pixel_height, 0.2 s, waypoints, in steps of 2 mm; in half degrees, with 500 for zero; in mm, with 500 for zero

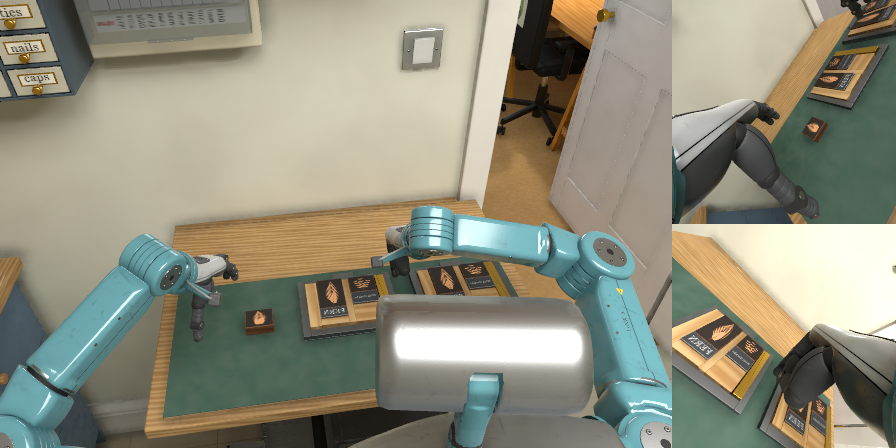R 98 719 731, -2 100 3, -17 -3 99, 0, tips 21 44 80, 17 48 125, 6 44 75. L -228 694 630, 0 100 0, -23 0 -97, 96, tips 15 25 116, 21 -118 117, 5 -119 117. Camera 1729, -2 63 77, 100 3 0

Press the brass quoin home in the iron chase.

R399270509495500497500t500500500i500500500m500500500 L216305517t500500500m500500499
